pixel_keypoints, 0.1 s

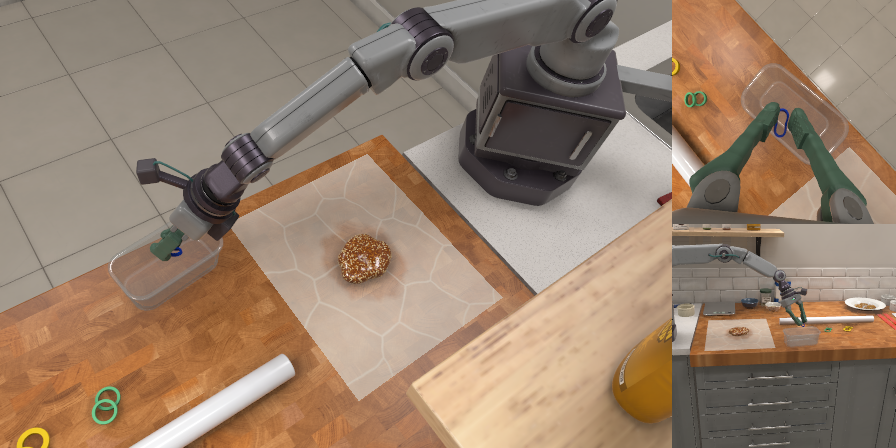R -236 27 830, -61 48 63, 29 -60 74, 13. Camera 823, 12 -56 -82

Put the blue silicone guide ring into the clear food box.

R369455505327527511339510507
